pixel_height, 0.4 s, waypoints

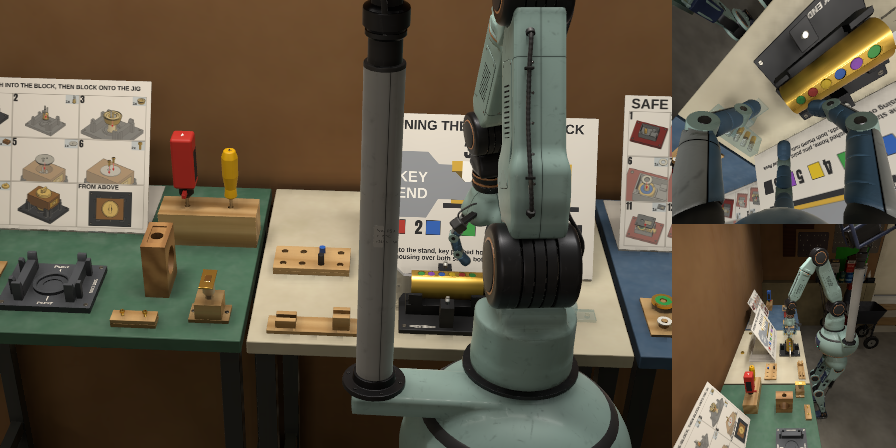R 275 1051 1582, 7 100 0, -31 2 95, 62, tips 0 -39 147, 33 20 147, -34 19 147. Base. Camera 1163, 0 53 85, 100 -1 0

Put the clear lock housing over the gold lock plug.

R515259115497445504499t500500500i500500500m500500500
